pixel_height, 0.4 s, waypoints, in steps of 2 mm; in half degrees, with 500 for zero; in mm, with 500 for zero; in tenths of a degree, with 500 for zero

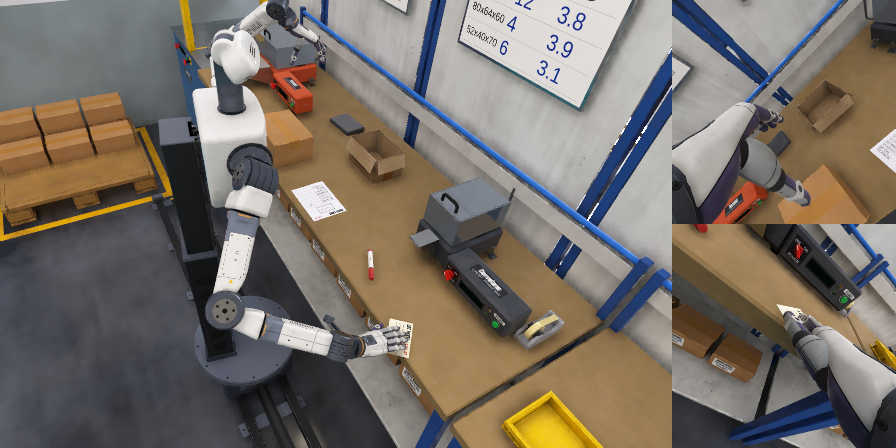R 199 1229 724, 21 97 11, 85 -24 47, 30, tips 55 104 74, 27 145 95, 4 153 102, -17 145 97, -40 123 85. L -61 708 1618, 0 100 0, -95 0 -31, 96, tips 15 12 123, 21 -106 124, 4 -106 125, -13 -107 122, -28 -104 102. Base. Camera 2055, 4 69 72, 100 -6 0

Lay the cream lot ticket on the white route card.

R383339443492500513498t501500500i500499503m500500500r500500500l500499500 L307060673 B500500500
